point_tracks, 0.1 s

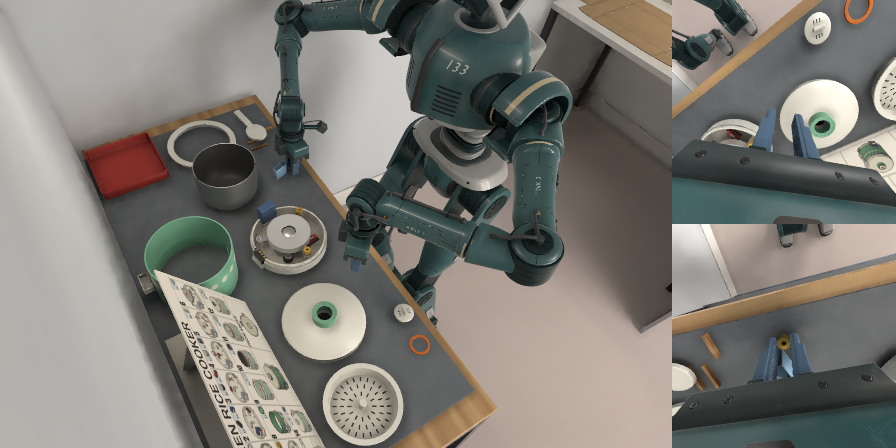R -124 -161 1399, -5 60 80, 51 70 -50, 17. L 47 80 1078, -5 61 79, -25 76 -60, 24. Base. Camera 1046, 5 -61 -79
0: (290.7, 134.9, 1.303)
1: (288.5, 162.2, 1.408)
2: (294.5, 170.5, 1.389)
10: (361.4, 226.7, 0.983)
11: (354.2, 267.7, 1.065)
12: (358.8, 251.6, 1.091)
base: (0.000, 0.000, 0.000)

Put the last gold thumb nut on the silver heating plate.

0: (290.6, 133.2, 1.298)
1: (289.8, 162.6, 1.399)
2: (293.1, 167.1, 1.389)
10: (361.4, 226.8, 0.983)
11: (354.2, 267.8, 1.065)
12: (358.8, 251.7, 1.091)
